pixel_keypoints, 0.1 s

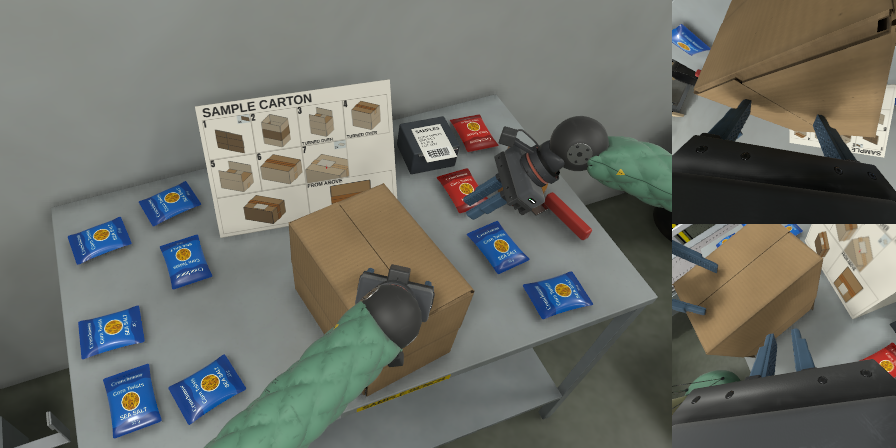R 248 -33 1079, -69 47 55, -4 -78 62, 22. L 105 98 1009, 16 -14 98, -97 -21 13, 88. Base. Camera 1110, 2 -60 -80

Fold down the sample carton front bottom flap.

R717429501658487507656457510 L556614506530577505591598505 B500500500
